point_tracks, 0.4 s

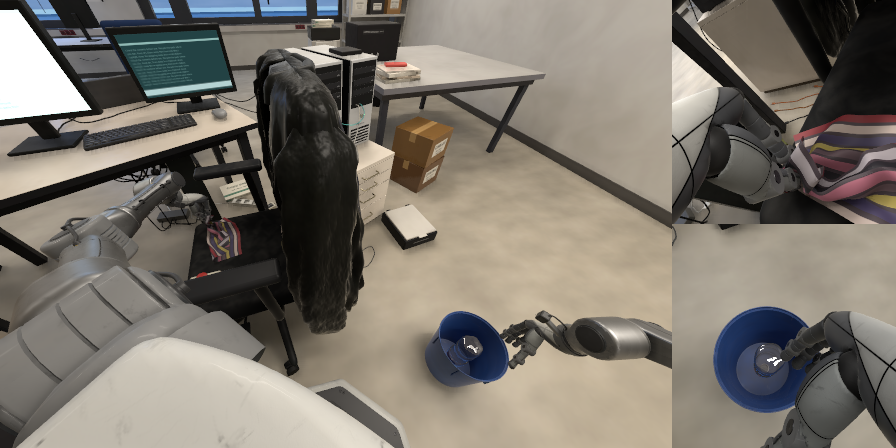R 490 352 633, -46 76 46, 53 -18 83, 91, tips 10 -3 134, 25 105 136, 7 105 136, -11 105 132. L -540 -22 936, 3 74 67, -33 64 -69, 0, tips 17 -41 135, 25 -55 136, 6 -54 136, -11 -51 132. Camera 1178, 0 -70 -72
0: (545.8, 323.9, 0.578)
1: (510.6, 361.2, 0.587)
2: (506.1, 335.9, 0.679)
3: (0.010, -0.003, 0.134)
4: (0.025, 0.105, 0.136)
5: (0.007, 0.105, 0.136)
6: (-0.011, 0.105, 0.132)
10: (192.7, 193.8, 0.856)
11: (204.1, 219.1, 0.929)
12: (207.6, 216.1, 0.943)
13: (0.017, -0.041, 0.135)
14: (0.025, -0.055, 0.136)
15: (0.006, -0.054, 0.136)
16: (-0.011, -0.051, 0.132)

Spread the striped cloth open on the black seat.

0: (545.9, 324.0, 0.578)
1: (510.6, 361.3, 0.587)
2: (506.1, 335.9, 0.679)
3: (0.010, -0.002, 0.134)
6: (-0.011, 0.105, 0.131)
10: (196.4, 193.9, 0.868)
11: (207.3, 219.1, 0.940)
12: (209.8, 216.1, 0.955)
13: (0.020, -0.063, 0.128)
14: (0.022, -0.042, 0.131)
15: (0.006, -0.047, 0.133)
16: (-0.011, -0.052, 0.132)
